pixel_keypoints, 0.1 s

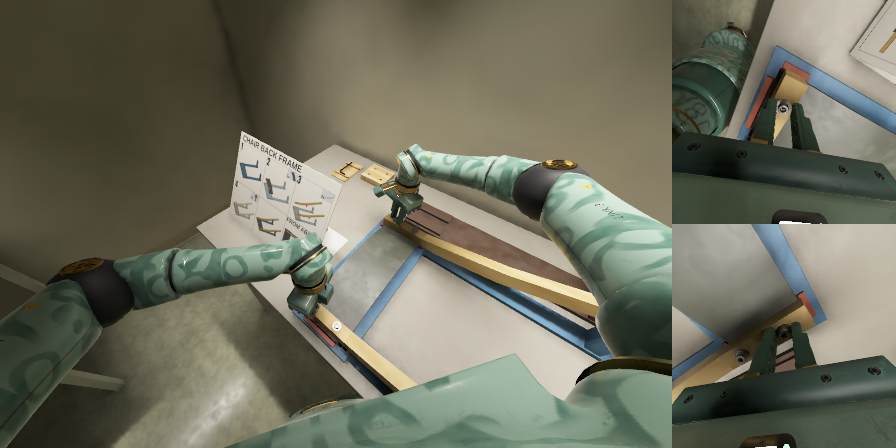R 201 -22 739, 1 66 75, -49 -65 58, 20. L -51 195 545, 0 66 75, 45 -67 59, 19. Base. Head -14 49. Camera 611, 0 -66 -75

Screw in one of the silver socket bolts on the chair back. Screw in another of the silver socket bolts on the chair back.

R568447500561494503558484497 L475583500482612493474626508 B500500500 E500500
